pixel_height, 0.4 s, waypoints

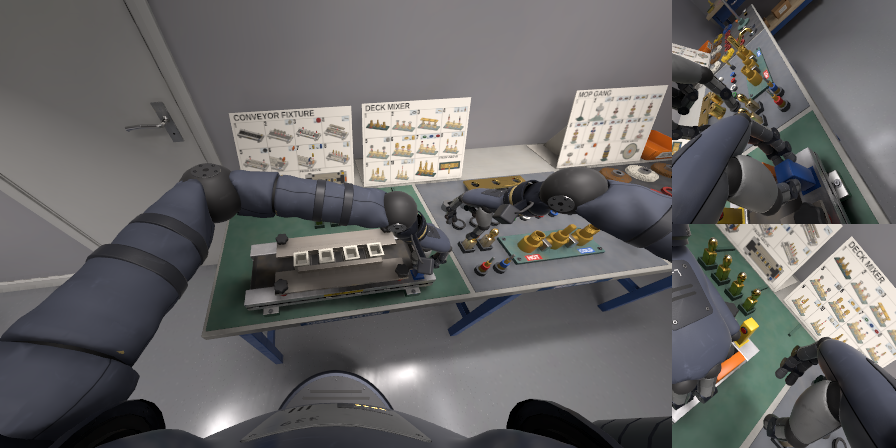R 310 430 351, 1 100 -1, -42 1 91, 42, tips 15 18 124, 24 76 125, 6 75 126, -9 40 66, -22 39 59. L 216 486 279, 1 100 0, -98 2 -18, 16, tips 15 -31 124, 24 -62 126, 7 -63 125, -10 -43 56, -22 -42 50. Base. Head 0 50. Camera 602, 0 77 64, 100 0 0

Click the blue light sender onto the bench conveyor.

R460226172500500500501t500500500i500500500m499501500r500500500l500500500 L421265105500500500485t503478492i498513496m499511495r500500500l500500500 B500500500
